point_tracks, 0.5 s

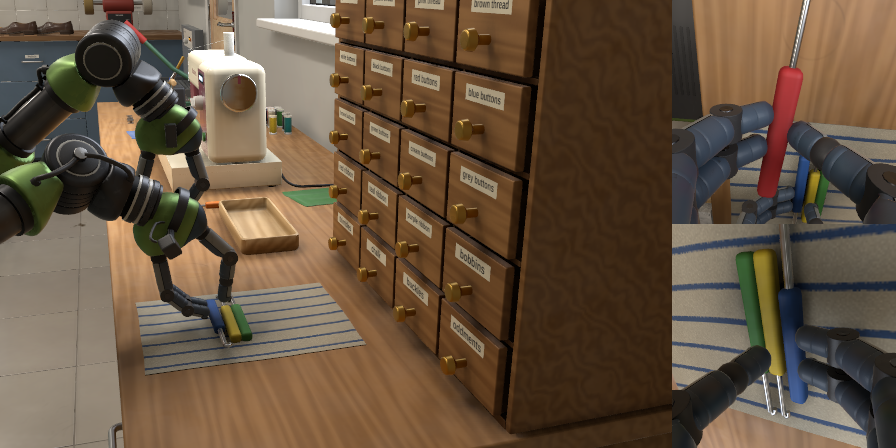R -163 96 952, 38 84 40, -88 46 -13, 15, tips 0 -17 145, 12 16 147, -12 16 147. L -234 -18 1054, -1 95 31, 96 -8 28, 9, tips 0 11 145, 12 -15 147, -12 -17 146. Base. Camera 426, 1 -95 -31
0: (166.2, 219.8, 0.904)
1: (221.9, 290.6, 0.954)
2: (197.5, 303.5, 0.950)
3: (0.000, -0.017, 0.145)
4: (0.012, 0.016, 0.147)
5: (-0.012, 0.016, 0.147)
10: (167.5, 127.6, 1.017)
11: (182.9, 209.4, 1.058)
12: (162.1, 211.0, 1.050)
13: (0.000, 0.011, 0.145)
14: (0.012, -0.015, 0.147)
15: (-0.012, -0.017, 0.146)
base: (0.000, 0.000, 0.000)

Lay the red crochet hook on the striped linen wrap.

0: (171.4, 188.8, 0.831)
1: (241.0, 268.9, 0.880)
2: (166.7, 292.3, 0.871)
3: (0.000, -0.045, 0.145)
4: (0.012, 0.044, 0.147)
5: (-0.012, 0.044, 0.147)
10: (167.8, 155.5, 0.965)
11: (180.4, 240.6, 1.005)
12: (165.6, 242.1, 0.999)
13: (0.000, 0.002, 0.141)
14: (0.012, -0.005, 0.143)
15: (-0.012, -0.009, 0.144)
